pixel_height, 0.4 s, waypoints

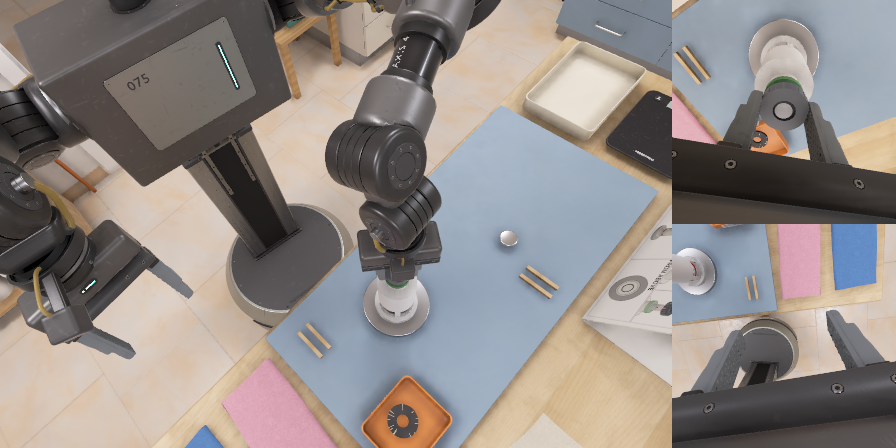R -271 438 115, 20 96 -17, -64 0 -77, 80. L 24 620 228, 0 100 0, 100 0 8, 42. Base. Camera 840, -11 88 45, 99 12 0

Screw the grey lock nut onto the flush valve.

R153316402 L397269217500500500495 B500500500
